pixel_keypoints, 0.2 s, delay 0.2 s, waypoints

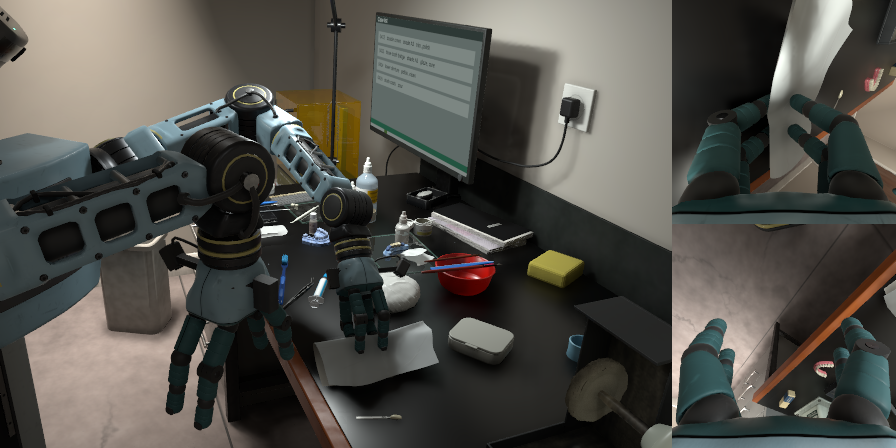R -105 155 618, -3 92 38, 53 -31 79, 112, tips 19 -66 131, 19 66 131, -19 66 131, -19 -66 131. L 50 187 931, 15 96 -24, 25 -27 -93, 9, tips 19 13 131, 19 -12 130, -19 -12 131, -19 12 131. Camera 549, 3 -92 -38

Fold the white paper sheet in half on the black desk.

R394566499353773499436675500i500500500m500500500 L525557467535676498523662524t500511500i500488501m500488500r500512501
